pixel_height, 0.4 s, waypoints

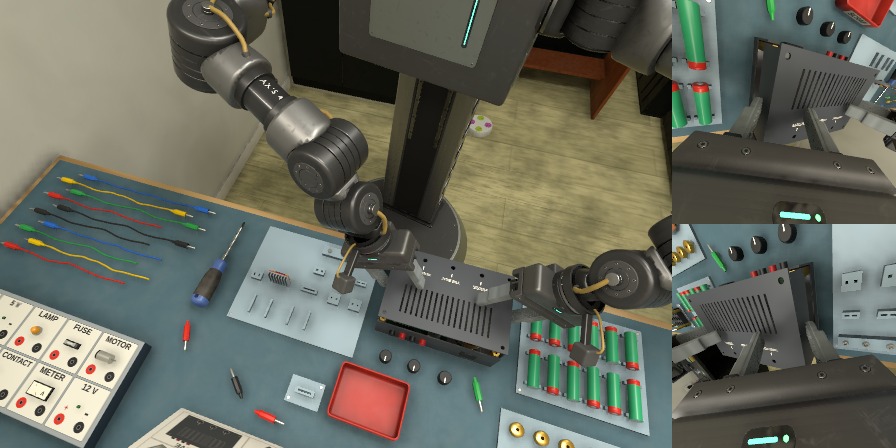R 103 627 271, 44 88 -15, -84 47 27, 59. L 263 624 219, -45 88 14, -84 -47 28, 59. Base. Camera 719, -1 85 53, 100 2 0

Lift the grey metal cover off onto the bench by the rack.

R413270134498499493496 L497295132501501507496 B500500500
